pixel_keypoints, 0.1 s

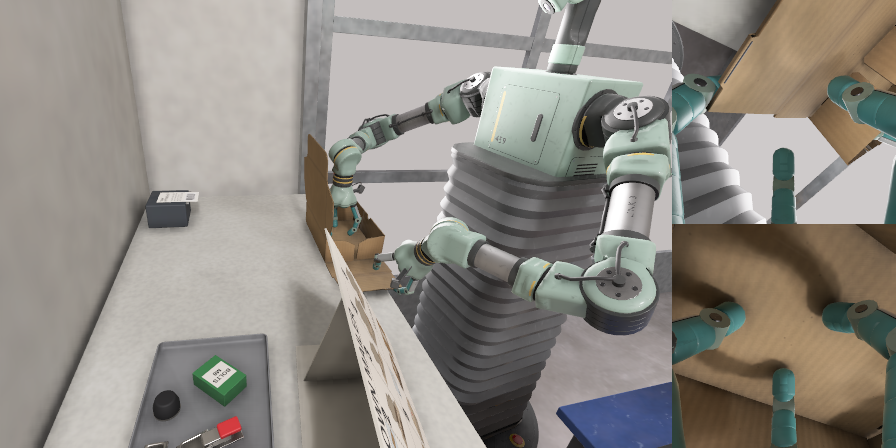R 7 16 1166, -8 90 44, 27 44 -86, 59, tips 0 -38 147, 32 19 146, -32 18 147. L 142 121 948, -36 37 86, -91 -34 -24, 66, tips 0 41 146, 36 -21 147, -35 -21 147. Base. Camera 549, 8 -89 -44

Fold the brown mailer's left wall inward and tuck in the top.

R505457503498500507506520500t500499501i497501500m496507502 L576518491538537494566552489t500501500i500500500m500500500 B500500500
